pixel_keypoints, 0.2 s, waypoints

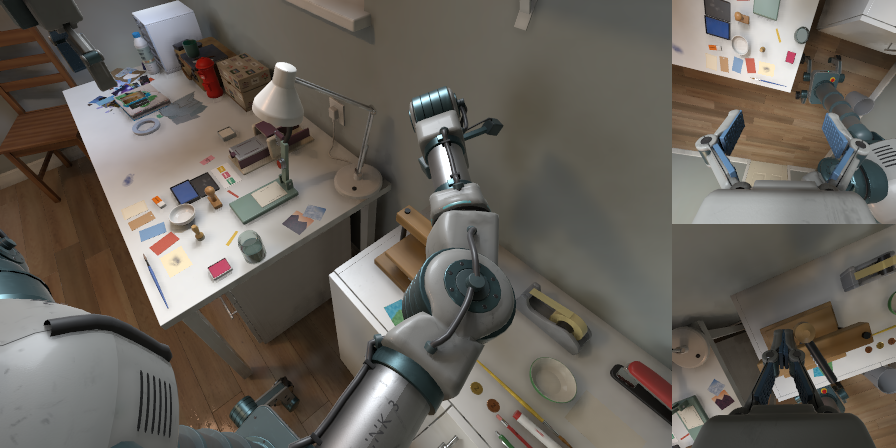R 252 -75 694, 43 47 77, 30 73 -62, 0. L -395 -238 537, 5 63 77, 76 48 -44, 96. Base. Camera 752, -5 -63 -78

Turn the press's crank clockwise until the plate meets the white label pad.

R634412459637457467644471461 L205155498 B500500500
